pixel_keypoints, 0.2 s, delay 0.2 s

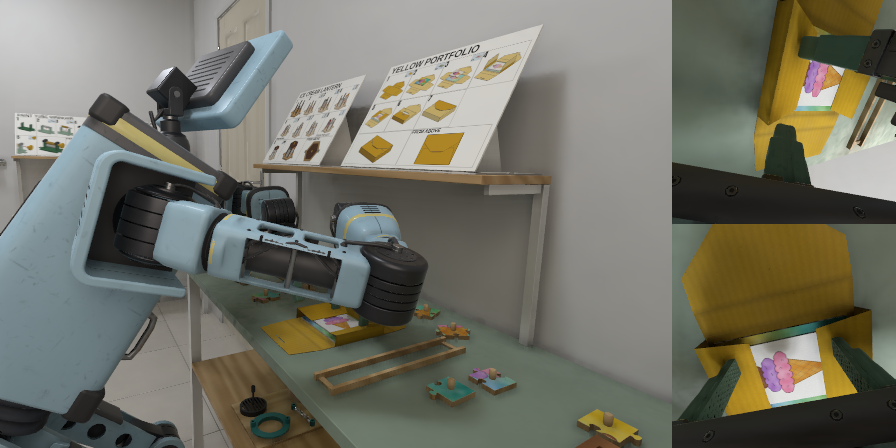R 29 193 898, -3 99 16, 53 15 -83, 100. L -85 163 914, 26 91 -32, 46 -41 -79, 0. Base. Camera 355, 3 -99 -15

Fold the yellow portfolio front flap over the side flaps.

R514554502497620504529648498 L435542404442627430438625439 B500500500
